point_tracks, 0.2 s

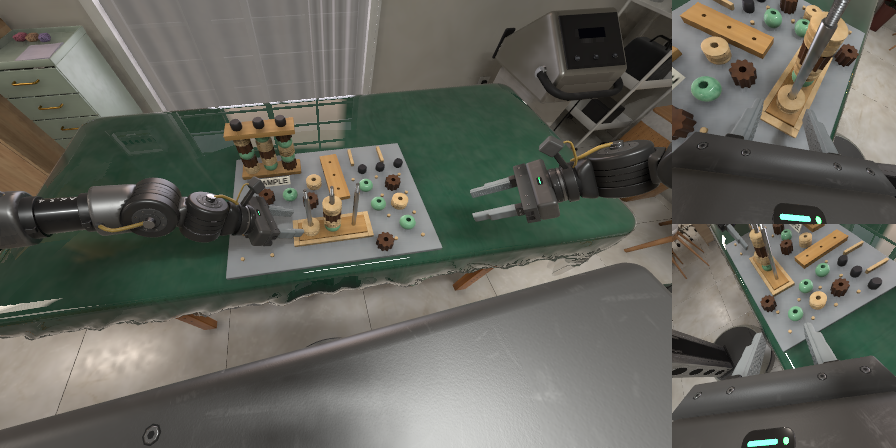R 306 -43 531, -75 22 63, 20 -83 52, 54. L -108 -4 620, 68 5 74, 46 75 -47, 56. Camera 598, 0 -54 -84
0: (550.0, 185.6, 0.455)
1: (479.5, 217.1, 0.511)
2: (476.0, 189.9, 0.550)
10: (247.2, 218.8, 0.532)
11: (298.0, 233.3, 0.602)
12: (286.4, 210.5, 0.638)

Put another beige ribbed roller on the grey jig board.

0: (550.0, 185.5, 0.456)
1: (479.5, 217.0, 0.512)
2: (476.0, 189.8, 0.551)
10: (256.9, 222.7, 0.540)
11: (306.0, 237.0, 0.609)
12: (294.4, 214.1, 0.646)
